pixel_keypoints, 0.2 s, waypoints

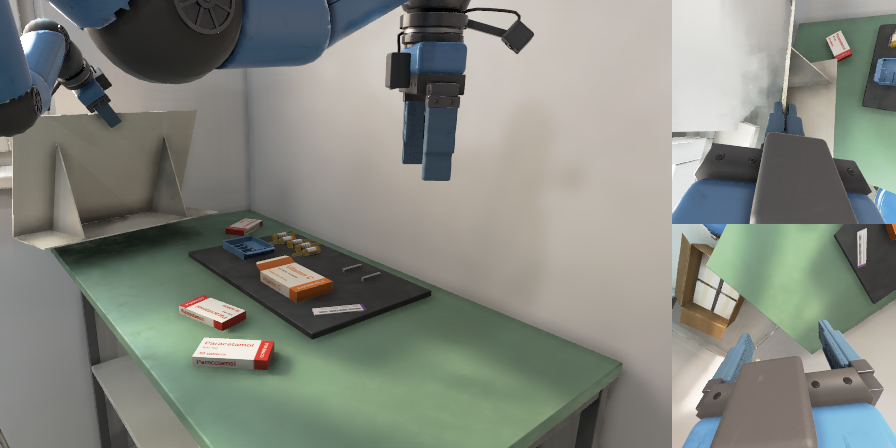R 99 -71 564, -2 96 28, -7 -28 96, 94. L -506 -238 1135, 16 48 86, 62 63 -47, 7. Base. Camera 405, 2 -96 -28

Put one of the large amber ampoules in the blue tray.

R594236499 L240292520275351518272345516
